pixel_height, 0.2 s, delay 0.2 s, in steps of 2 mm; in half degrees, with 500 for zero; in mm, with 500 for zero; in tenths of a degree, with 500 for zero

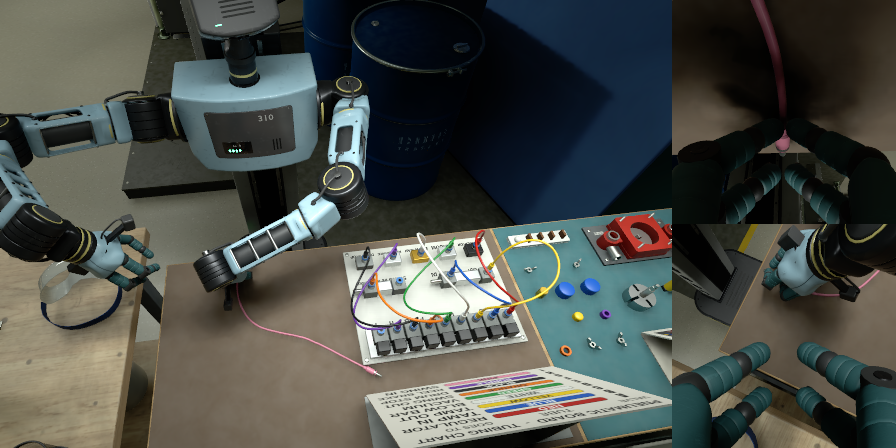R -367 708 385, 35 91 24, 56 0 -83, 18, tips 19 -17 131, 19 17 131, -19 17 131, -19 -17 131. L -232 898 486, -4 87 50, -100 0 -9, 1, tips 19 9 130, 19 -8 130, -19 -10 130, -19 8 130. Base. Camera 1786, 2 82 57, 100 -3 0

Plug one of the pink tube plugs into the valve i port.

R143265539500500500501t500500500i500500500m500500500r500500500 L236257444500500500505t500501501i500497500m500499501r500502501 B500500500
